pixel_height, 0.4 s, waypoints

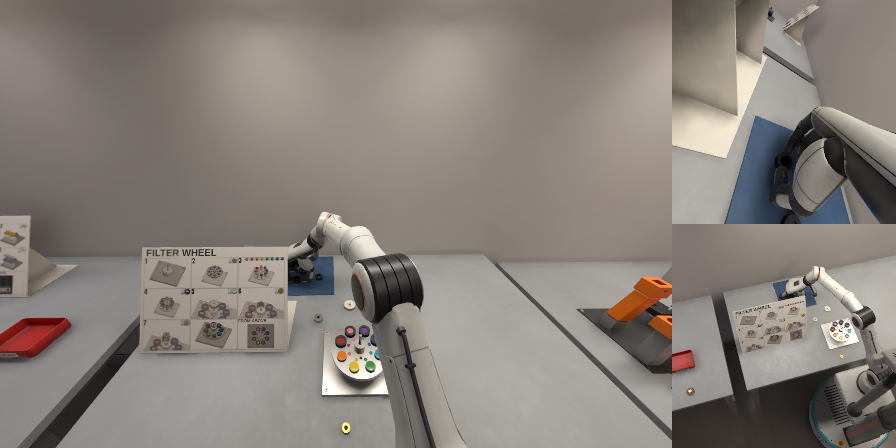R -156 620 688, 0 100 0, -96 0 27, 12, tips 24 42 154, 25 89 156, 9 61 97, -14 57 87, -30 57 78. Base. Camera 629, 0 47 88, 100 0 0

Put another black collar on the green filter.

R296277020500500500488t500503499i500496499m500500494r499501494l500502495 B500500500
